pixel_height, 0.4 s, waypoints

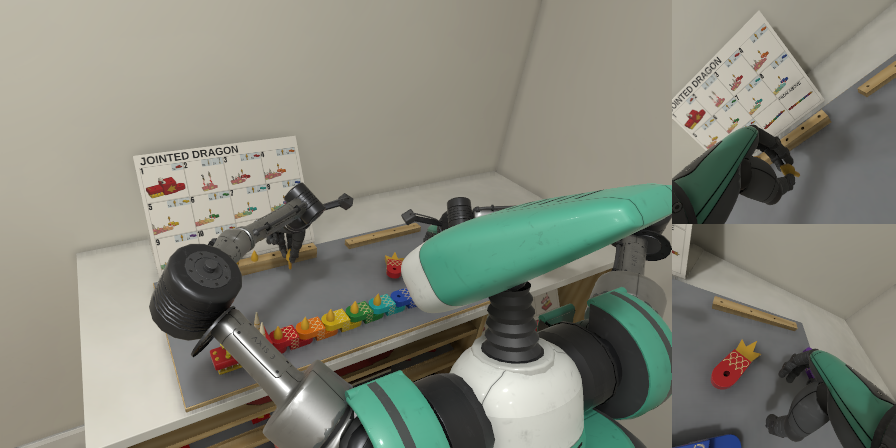R 272 659 901, -2 100 -1, 9 1 100, 54, tips 15 12 124, 24 81 125, 6 81 125, -10 40 64, -22 39 58. L -70 617 849, 0 100 1, 46 1 -89, 9, tips 15 -35 124, 23 -59 125, 6 -59 125, -10 -42 56, -22 -42 51. Base. Camera 726, 3 53 85, 100 -6 0

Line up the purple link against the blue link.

R445244064500557499499t500500500i500500500m500500500r500500503l501500502 L333259106500500499491t501485495i498508497m500507497r499500501l500500500 B500500500
